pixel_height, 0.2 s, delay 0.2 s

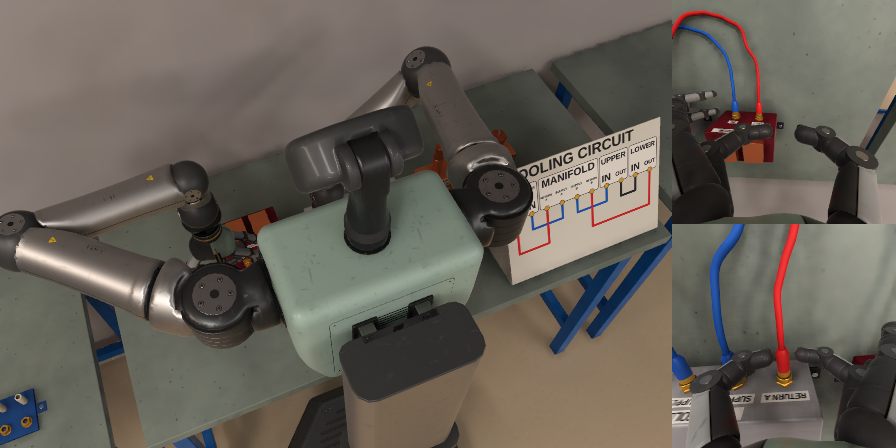R -63 1336 799, -1 100 1, -93 0 -37, 22, tips 0 -21 129, 23 102 129, 0 19 131, -23 99 132. L -294 1182 658, 0 100 1, -93 0 -37, 22, tips 0 21 129, 23 -102 129, 0 -19 130, -23 -103 129. Base. Camera 1372, -3 84 54, 100 4 0

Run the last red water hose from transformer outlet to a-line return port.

R331235094500500500499t500499500i500500500m500500500r500504497 L221266190t500501500i500500500m500499500r500500500
